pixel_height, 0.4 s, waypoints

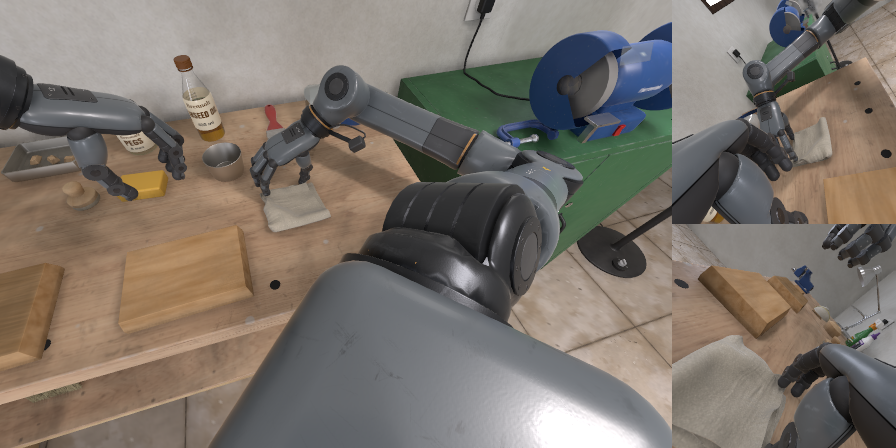R -111 439 428, -20 98 2, -90 -17 -40, 66, tips 16 6 124, 27 88 125, 6 89 124, -16 87 121. L -248 270 273, 0 100 0, -72 0 -69, 45, tips 17 -16 123, 26 -77 125, 6 -77 124, -15 -77 121. Camera 465, 0 81 59, 100 0 0

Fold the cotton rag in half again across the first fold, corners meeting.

R282175042499500503507t501496500i500503500m500503500r500505500 L150177194500500500501t500500500i500499500m500500500r500500500
